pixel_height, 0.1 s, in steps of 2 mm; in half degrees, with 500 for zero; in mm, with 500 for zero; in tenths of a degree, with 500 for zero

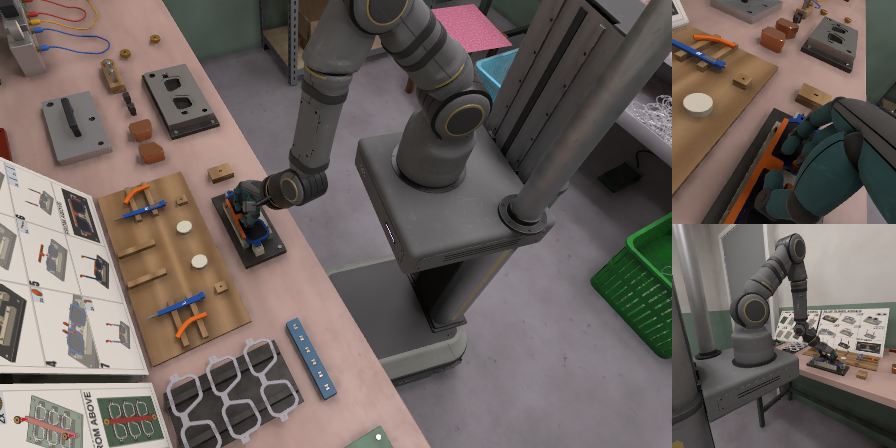R -131 740 521, -36 90 -24, -45 5 89, 10, tips 15 23 90, 15 55 92, 5 36 60. Base. Camera 1580, 7 82 57, 100 -9 0

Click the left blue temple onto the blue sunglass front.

R239215420500500500501t500500500i500500500m500500502 B500500500
